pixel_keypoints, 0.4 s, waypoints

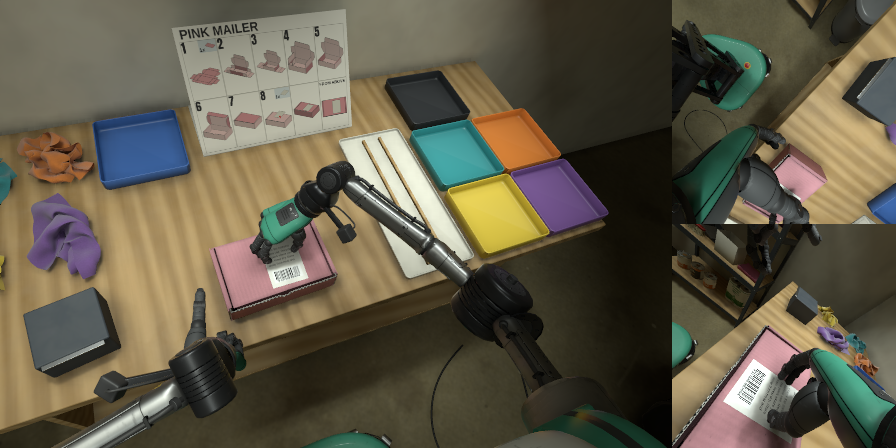R -115 58 858, -13 52 85, -91 27 -31, 43, tips 15 18 125, 24 76 125, 6 76 125, -10 40 66, -21 39 60. L -208 158 657, -25 -51 83, 2 -86 -52, 94, tips 15 7 124, 23 -101 125, 6 -101 126, -10 -40 66, -21 -39 59. Base. Camera 1654, 13 -52 -84

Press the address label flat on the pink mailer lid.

R446502510461538509430553507t500500500i500500500m500500500r500500500l500500500 L369737503365605504374680500t500500500i500500500m500500500r500500500l500499499
